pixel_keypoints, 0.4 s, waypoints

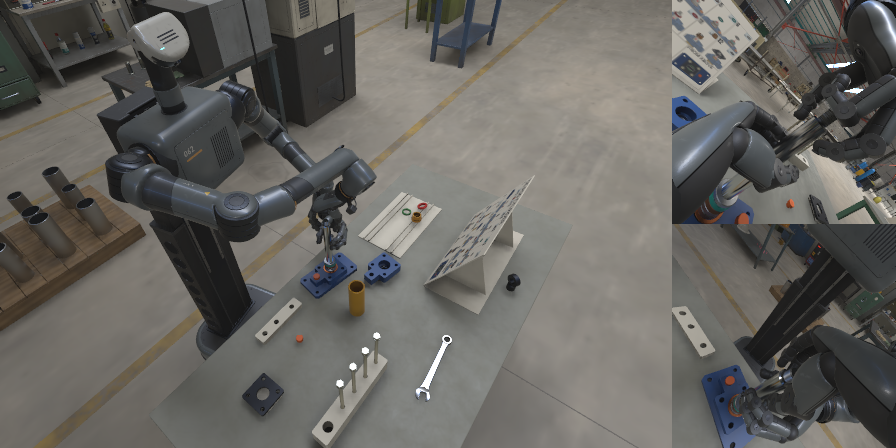R -29 8 1159, 5 72 70, -96 -15 23, 39, tips 17 19 123, 26 74 124, 6 74 124, -13 40 67. L -31 57 1194, -40 69 -61, -91 -25 31, 28, tips 17 -25 124, 26 -69 125, 6 -69 125, -13 -40 67. Base. Camera 1839, -6 -71 -70

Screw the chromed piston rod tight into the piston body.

R487458500497505501482501499t500505500i500496500m500495500r500500500 L504487500482521501497529499t500500500i500499500m500500500r500500500 B500500500
